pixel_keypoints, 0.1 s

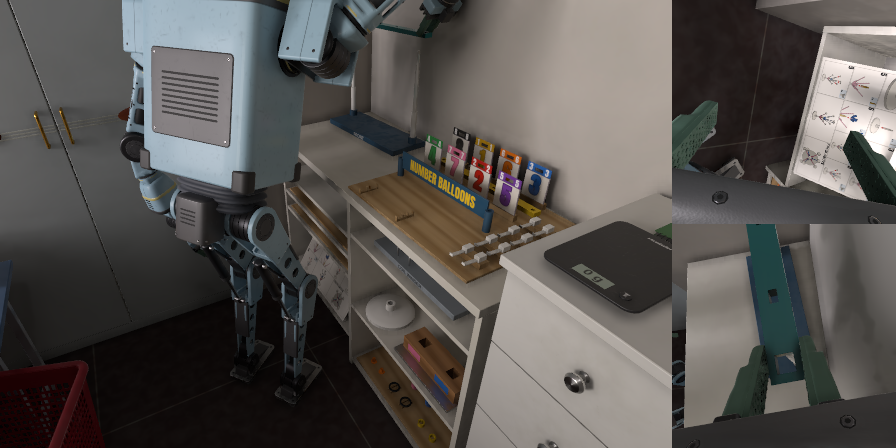R 277 -599 1383, -31 39 87, 85 -31 44, 28. L -449 81 1716, 48 45 75, 71 -70 -3, 110. Base. Camera 1435, -3 -84 -55

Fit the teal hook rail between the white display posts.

R605166510584212514588212505 L362509500 B500500500
